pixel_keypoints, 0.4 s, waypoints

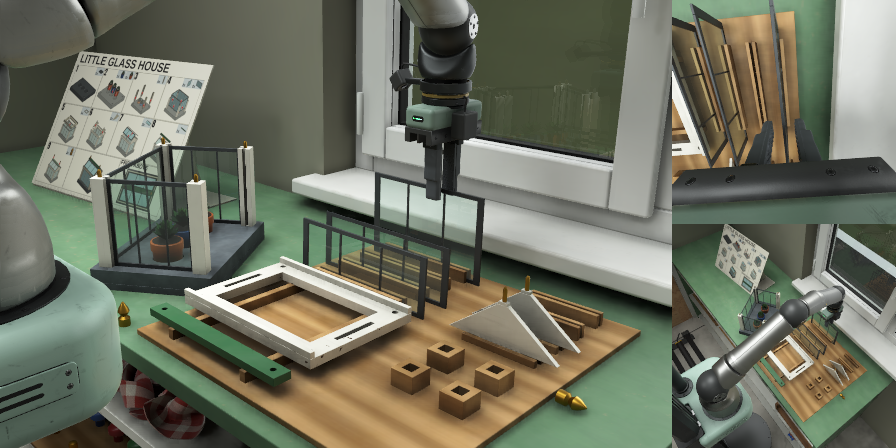R 149 -50 1064, 1 95 32, 72 -23 66, 25. Camera 1209, 0 -95 -32

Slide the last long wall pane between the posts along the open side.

R606348508
